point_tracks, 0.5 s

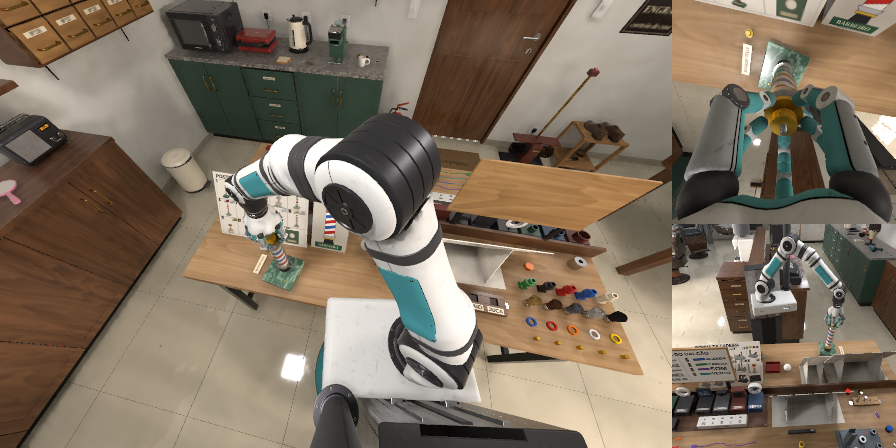R -218 43 750, 0 54 84, 57 69 -44, 44, tips 0 -30 147, 28 -9 147, 18 25 147, -18 25 147, -29 -9 147. Base. Camera 936, 0 -54 -84
0: (259.7, 215.6, 0.649)
1: (265.7, 229.2, 0.764)
2: (274.2, 243.0, 0.736)
3: (0.000, -0.030, 0.147)
4: (0.028, -0.009, 0.147)
5: (0.018, 0.025, 0.147)
6: (-0.018, 0.025, 0.147)
7: (-0.029, -0.009, 0.147)
base: (0.000, 0.000, 0.000)

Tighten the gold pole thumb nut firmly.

0: (259.7, 216.2, 0.650)
1: (267.4, 232.2, 0.760)
2: (272.5, 240.8, 0.742)
3: (0.000, -0.023, 0.144)
4: (0.018, -0.006, 0.143)
5: (0.012, 0.016, 0.142)
6: (-0.012, 0.016, 0.143)
7: (-0.018, -0.006, 0.142)
